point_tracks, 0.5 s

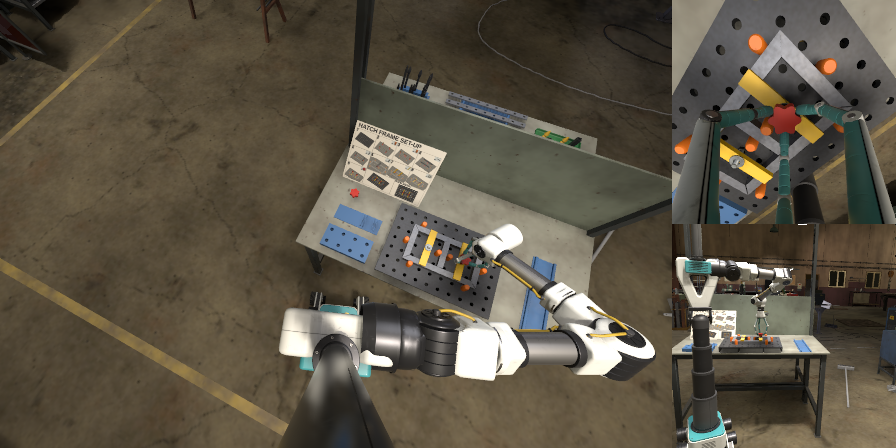R 547 150 1133, 0 36 93, -22 91 -35, 39, tips 0 -25 198, 23 13 199, -22 13 198. Base. Camera 2043, -1 -36 -93
0: (477.5, 251.0, 1.021)
1: (463.8, 251.8, 1.143)
2: (463.2, 265.0, 1.123)
3: (0.000, -0.025, 0.198)
4: (0.023, 0.013, 0.199)
5: (-0.022, 0.013, 0.198)
base: (0.000, 0.000, 0.000)

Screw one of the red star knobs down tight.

0: (477.2, 251.0, 1.023)
1: (467.6, 256.3, 1.138)
2: (459.1, 260.6, 1.131)
3: (0.000, -0.009, 0.194)
4: (0.001, 0.001, 0.191)
5: (-0.001, 0.001, 0.191)
